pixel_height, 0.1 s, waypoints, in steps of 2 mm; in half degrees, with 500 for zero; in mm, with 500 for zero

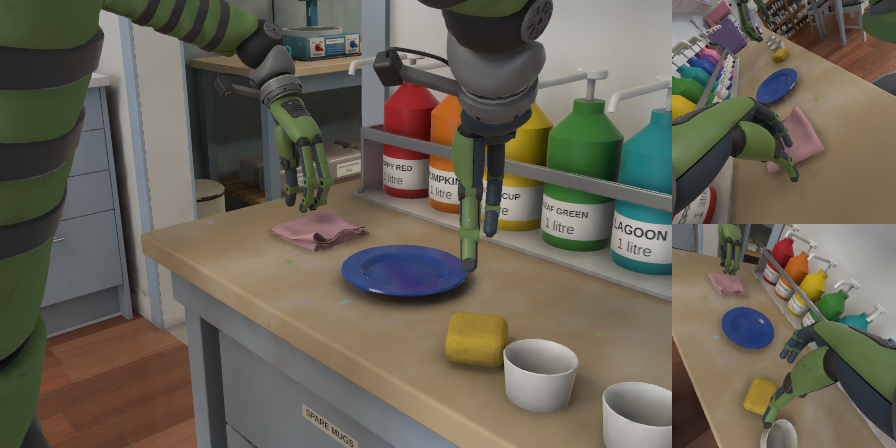R 132 248 652, 0 100 0, 29 0 96, 84, tips 15 -8 143, 23 91 144, 6 91 144. L -62 332 1055, 1 100 -2, -62 2 79, 32, tips 15 -18 147, 23 -64 144, 6 -65 144. Camera 1234, 0 33 94, 100 1 0

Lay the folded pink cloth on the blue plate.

R474238493500500500501t500499500i500500500m499500500 L299215438500500499499t500499500i500501500m500501500
